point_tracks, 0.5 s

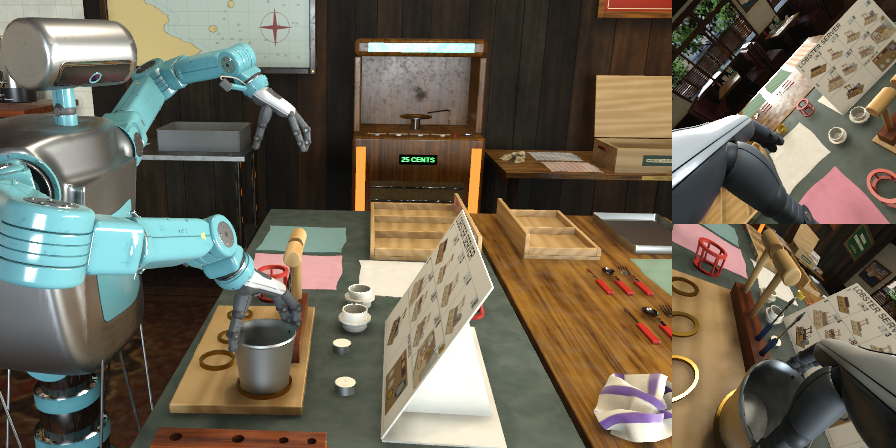R -123 189 1070, 0 96 29, 76 -19 62, 96, tips 15 -13 122, 21 105 124, 4 99 126. L -134 -186 1493, -1 96 29, -99 -6 15, 96, tips 15 12 123, 21 -106 124, 4 -106 125. Base. Camera 601, 1 -96 -28
0: (260.7, 267.9, 1.035)
1: (233.7, 344.0, 1.034)
2: (290.4, 323.9, 1.106)
3: (0.015, -0.013, 0.122)
4: (0.021, 0.105, 0.124)
5: (0.004, 0.099, 0.126)
10: (278.2, 93.5, 1.458)
11: (255.4, 143.8, 1.502)
12: (302.7, 145.7, 1.484)
13: (0.015, 0.012, 0.123)
14: (0.021, -0.106, 0.124)
15: (0.004, -0.106, 0.125)
base: (0.000, 0.000, 0.000)

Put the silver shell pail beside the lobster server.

0: (260.9, 267.8, 1.035)
1: (233.6, 343.9, 1.034)
2: (290.4, 324.0, 1.106)
3: (0.014, -0.015, 0.120)
4: (0.021, 0.105, 0.125)
5: (0.004, 0.100, 0.126)
10: (278.3, 93.6, 1.459)
11: (255.5, 143.9, 1.502)
12: (302.9, 145.8, 1.484)
